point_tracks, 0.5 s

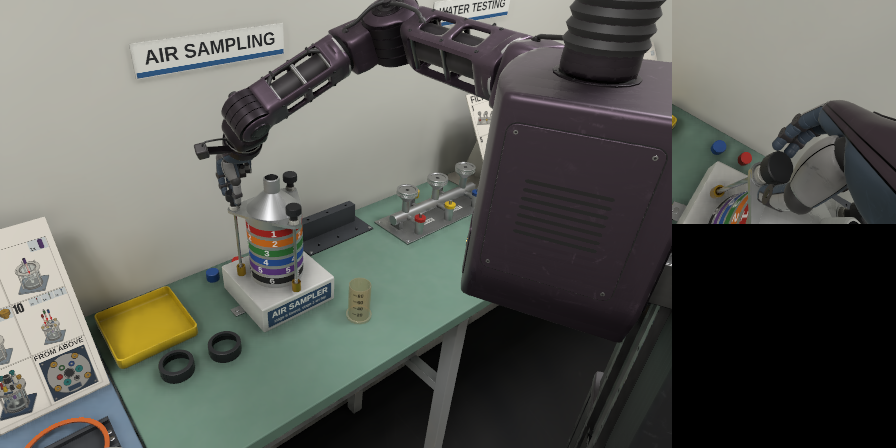R -191 -55 934, 0 86 51, -47 -45 76, 35, tips 12 15 105, 21 61 105, 5 63 105, -9 35 48, -18 34 43. Base. Camera 1487, 1 -84 -54
0: (224.2, 131.0, 0.873)
1: (236.4, 199.1, 0.913)
2: (227.1, 187.1, 0.955)
3: (0.012, 0.015, 0.105)
4: (0.021, 0.061, 0.105)
5: (0.005, 0.063, 0.105)
6: (-0.009, 0.035, 0.048)
7: (-0.018, 0.034, 0.043)
base: (0.000, 0.000, 0.000)

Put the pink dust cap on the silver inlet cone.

0: (222.6, 120.9, 0.862)
1: (235.3, 190.5, 0.902)
2: (225.5, 178.3, 0.945)
3: (0.012, 0.014, 0.105)
4: (0.020, 0.065, 0.105)
5: (0.005, 0.064, 0.105)
6: (-0.008, 0.034, 0.054)
7: (-0.017, 0.032, 0.050)
